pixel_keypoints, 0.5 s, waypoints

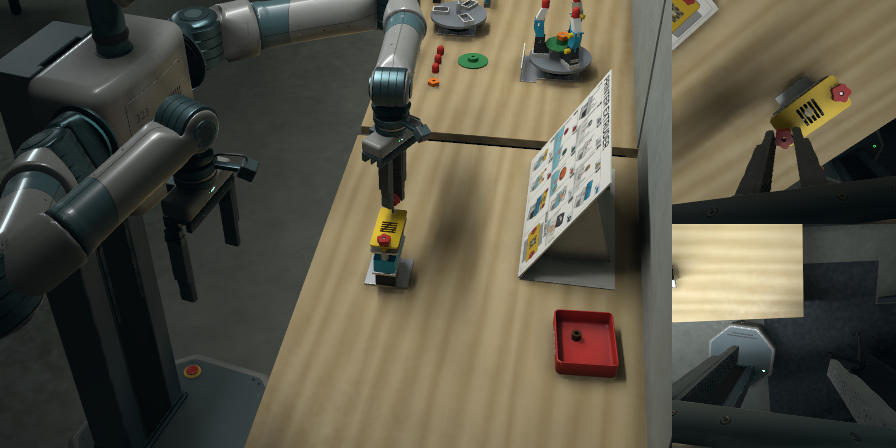R -194 63 1482, 5 78 63, -40 59 -70, 128. L 115 -53 1926, 5 78 62, -65 50 -57, 25. Base. Camera 1333, -5 -78 -63

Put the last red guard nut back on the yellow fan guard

R365468500397516500351604500 L554392503550472505559459502 B500500500
